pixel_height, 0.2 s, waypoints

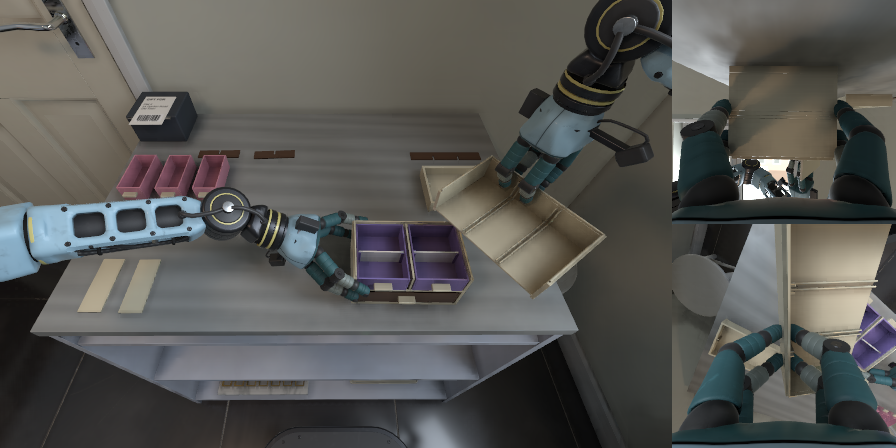R 270 339 327, -4 100 -1, -83 -4 -56, 0, tips 19 -7 130, 19 8 131, -19 8 131, -19 -7 130. L 34 462 280, 88 47 -3, 4 0 100, 104, tips 19 58 132, 19 -62 132, -19 -68 129, -19 65 131. Base. Head 0 53. Camera 523, 0 80 60, 100 0 0

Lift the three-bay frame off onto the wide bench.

R540187179499525503500t500516492i500470480m500472482r500524486 L355256061500500500486t500480503i500536504m500516505r500480505 B500500500
